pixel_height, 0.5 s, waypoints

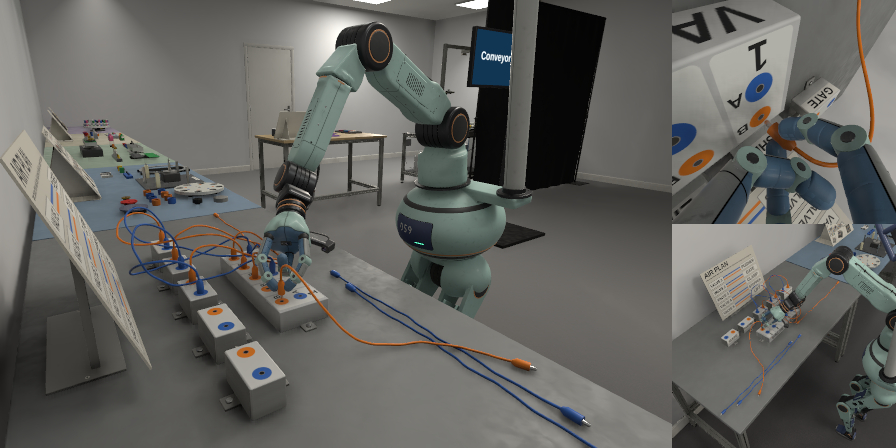R -94 318 655, -3 58 -81, -3 -82 -58, 18, tips 0 29 102, 10 -2 142, -12 -1 143. Base. Camera 390, 0 30 95, 100 -1 0

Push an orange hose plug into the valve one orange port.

R281286067500500500497i481499489m519497489
